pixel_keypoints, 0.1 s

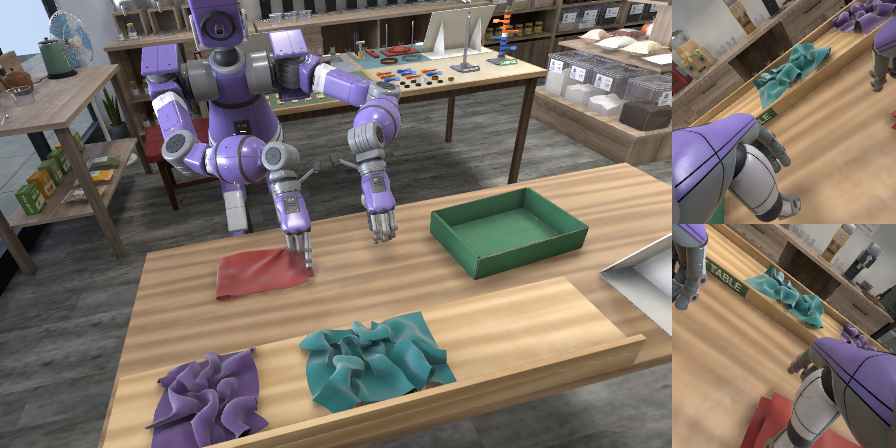R -75 61 969, 7 82 57, 22 54 -81, 71, tips 16 -12 123, 15 106 124, 6 43 76, -10 40 67. L 94 19 982, 8 82 56, -22 -54 82, 35, tips 15 -22 124, 21 -72 125, 4 -73 125, -12 -73 122. Base. Camera 658, -7 -82 -57

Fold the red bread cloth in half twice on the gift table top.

R462476504466525500471554508t500508502i500494502m500500498r500500499 L537445500535500503541521497t500500500i500501500m500500500r500500500 B500500500
